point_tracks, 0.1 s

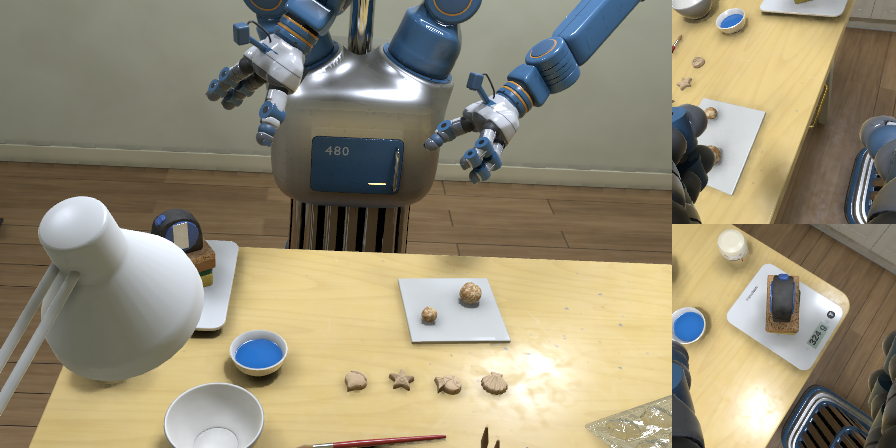R -130 -161 1063, -57 81 16, -51 -50 70, 115, tips 0 -72 115, 16 70 117, -15 70 117. L 195 -116 1208, -75 66 -6, -42 -40 82, 95, tips 0 60 116, 15 -56 118, -16 -59 118. Camera 754, 5 -83 -56
0: (290.7, 40.2, 1.044)
1: (265.0, 130.3, 1.016)
2: (224.9, 93.4, 1.110)
3: (0.000, -0.072, 0.115)
4: (0.016, 0.070, 0.117)
5: (-0.015, 0.070, 0.117)
10: (508.3, 103.5, 1.215)
11: (435.8, 140.9, 1.255)
12: (474.5, 163.5, 1.161)
13: (0.000, 0.060, 0.116)
14: (0.015, -0.056, 0.118)
15: (-0.016, -0.059, 0.118)

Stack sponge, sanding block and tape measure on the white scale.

0: (291.2, 39.4, 1.043)
1: (265.5, 129.8, 1.015)
2: (225.3, 92.7, 1.109)
10: (508.2, 103.7, 1.215)
11: (435.7, 141.0, 1.255)
12: (474.5, 163.7, 1.161)
13: (0.000, 0.059, 0.116)
14: (0.015, -0.057, 0.117)
